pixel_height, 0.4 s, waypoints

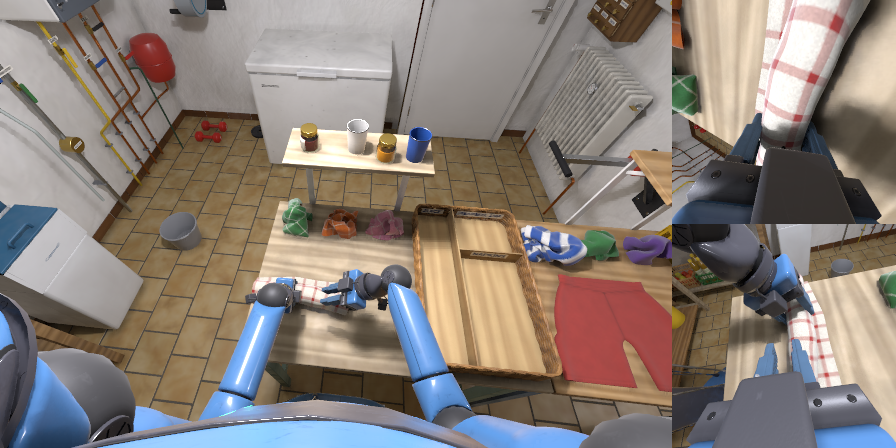R -26 795 320, -76 64 8, 10 0 100, 23. L -142 885 367, 5 90 43, -9 44 -90, 56. Base. Head 6 54. Camera 918, 0 81 58, 100 0 0

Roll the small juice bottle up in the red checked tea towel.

R326295123 L290292034496499501495 B500500500
